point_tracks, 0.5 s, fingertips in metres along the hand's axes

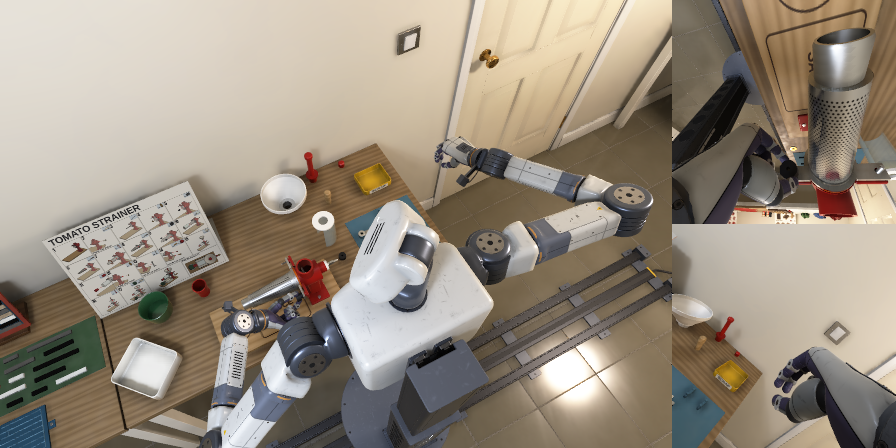R 335 -197 1418, -16 22 96, -59 -80 8, 8, tips 15 35 125, 23 59 125, 6 59 125, -10 40 66, -22 39 60. L -121 232 1384, 68 -59 43, -23 -73 -64, 11, tips 16 -27 124, 15 -61 125, 7 -43 68, -10 -40 60, -21 -41 54. Base. Camera 2270, -7 -50 -86
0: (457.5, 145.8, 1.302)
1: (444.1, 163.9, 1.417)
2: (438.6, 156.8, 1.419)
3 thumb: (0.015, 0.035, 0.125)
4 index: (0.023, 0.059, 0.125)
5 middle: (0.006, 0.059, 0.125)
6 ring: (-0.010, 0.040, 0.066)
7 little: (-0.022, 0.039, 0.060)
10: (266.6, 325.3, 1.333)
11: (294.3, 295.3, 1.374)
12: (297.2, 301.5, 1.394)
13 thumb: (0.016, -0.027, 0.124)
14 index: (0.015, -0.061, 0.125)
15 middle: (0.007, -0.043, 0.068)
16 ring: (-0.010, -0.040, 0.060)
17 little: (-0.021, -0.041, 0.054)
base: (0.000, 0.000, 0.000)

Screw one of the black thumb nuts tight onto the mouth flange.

0: (457.6, 145.8, 1.302)
1: (444.2, 164.0, 1.416)
2: (438.6, 156.8, 1.419)
4 index: (0.024, 0.059, 0.125)
7 little: (-0.021, 0.039, 0.060)
10: (267.9, 327.6, 1.344)
11: (295.0, 297.1, 1.377)
12: (296.1, 299.7, 1.394)
13 thumb: (0.017, -0.058, 0.112)
14 index: (0.021, -0.031, 0.111)
15 middle: (0.007, -0.044, 0.063)
16 ring: (-0.010, -0.041, 0.057)
17 little: (-0.021, -0.042, 0.051)
